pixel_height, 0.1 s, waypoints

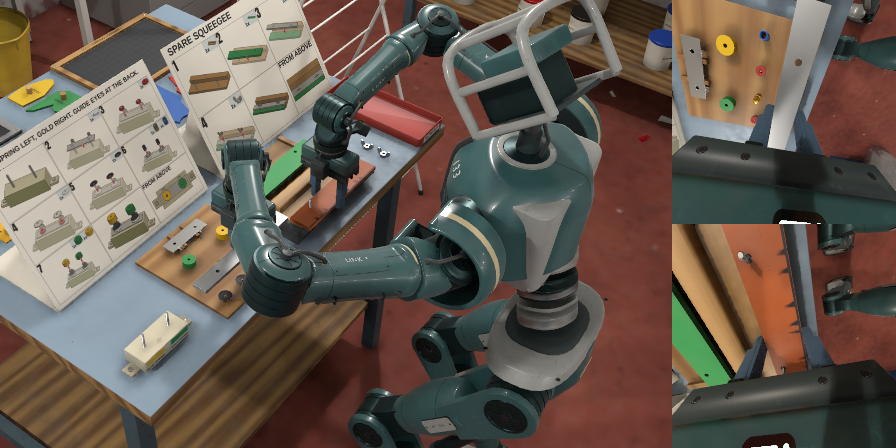R 46 1184 1314, 0 100 -1, 82 -1 -57, 49. L -110 1130 1109, -1 100 0, 82 1 -57, 29. Base. Camera 1227, 4 69 72, 100 -5 0

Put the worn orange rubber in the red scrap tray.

R328183074500500500490 L243244096500500500471 B500500500
